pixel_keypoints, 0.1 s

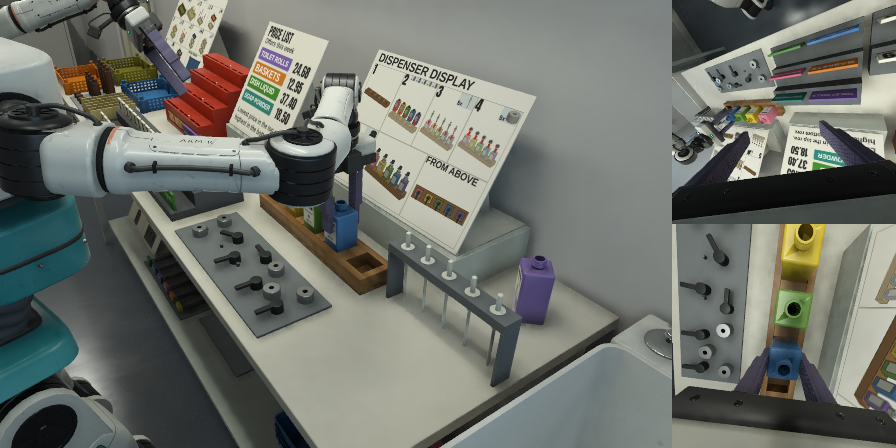R 10 -6 1061, 1 86 51, 84 -29 47, 50. L -355 -326 1245, 60 78 20, -32 0 95, 128. Base. Camera 1445, 0 -86 -51

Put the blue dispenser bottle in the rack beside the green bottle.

R504412501491502503516489499 B500500500
